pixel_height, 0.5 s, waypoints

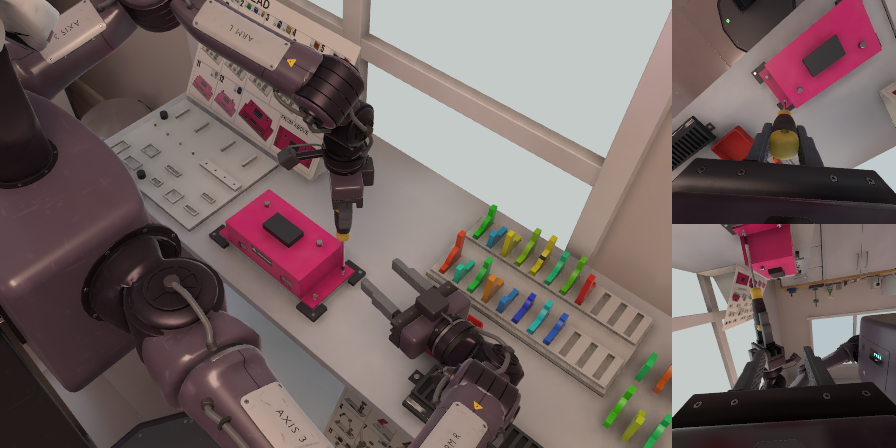R 69 801 553, -62 6 78, -78 -4 -62, 50. L 12 841 713, 0 100 0, -9 0 100, 31. Base. Camera 1038, 0 77 63, 100 0 0

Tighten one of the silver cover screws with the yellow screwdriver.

R383277236499500500500 L343213191500539499469 B500500500
